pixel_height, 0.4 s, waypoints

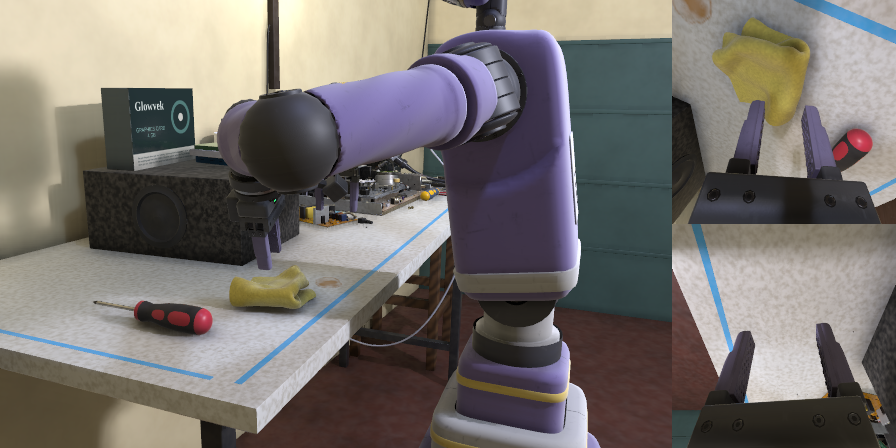R 2 197 1028, 0 100 0, -97 0 25, 50. L -88 211 759, 7 95 32, -22 32 -92, 30. Camera 298, 0 22 98, 100 0 0

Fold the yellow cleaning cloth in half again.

R336203101 L275234104464500509500
